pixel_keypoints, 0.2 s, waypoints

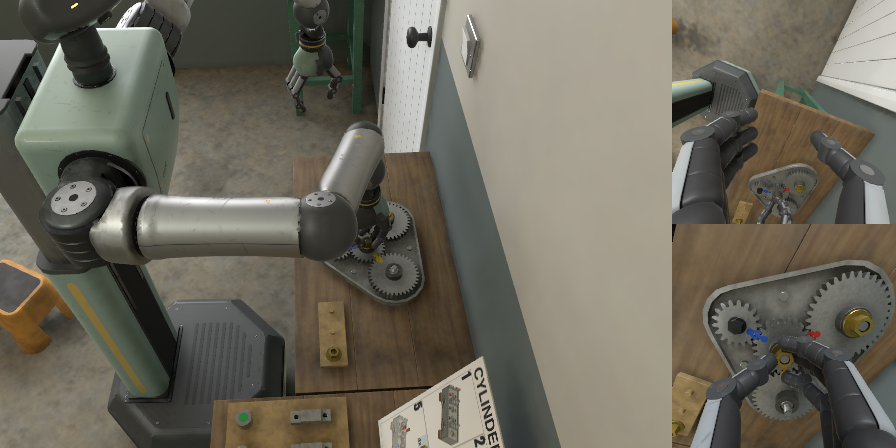R 71 34 1295, 6 59 81, 78 -53 33, 17, tips 0 -16 145, 23 3 142, 0 18 147, -23 2 142. L -51 -310 1400, 1 62 78, 94 -27 20, 60, tips 0 40 145, 23 -38 147, 0 -38 147, -23 -38 147. Base. Camera 1093, -1 -62 -78

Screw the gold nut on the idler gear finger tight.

R529472502523528501537513503t500500499i500502500m500501500r500502500 L476247500492305500464315501t500500500i500500500m500500500r500500500 B500500500
